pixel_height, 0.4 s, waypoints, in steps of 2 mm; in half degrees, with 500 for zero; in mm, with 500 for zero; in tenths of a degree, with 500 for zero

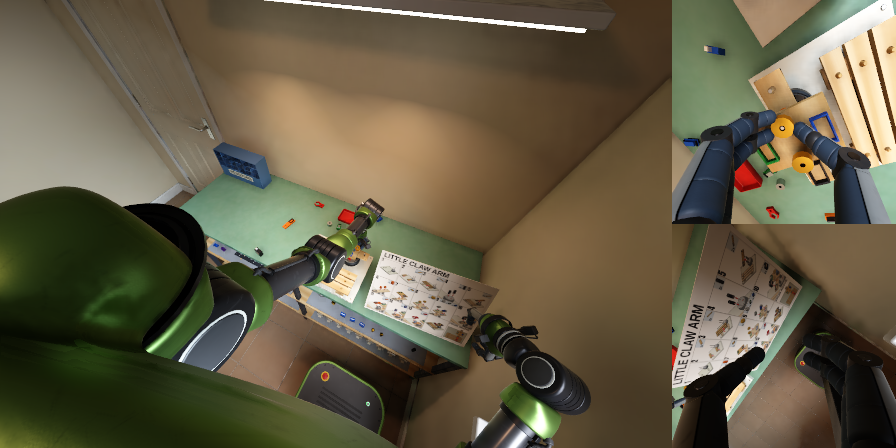R 384 673 138, 13 97 22, 21 19 -96, 41, tips 0 -30 145, 12 28 147, -12 29 147. L 96 880 543, 9 99 6, -87 11 -48, 18, tips 0 18 145, 12 -17 147, -12 -18 147. Base. Camera 1824, 0 79 61, 100 0 0

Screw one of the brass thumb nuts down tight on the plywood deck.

R474332575500500500501t500501500i500500500m500501500 L356246474503408499515t500507500i500492500m500494500
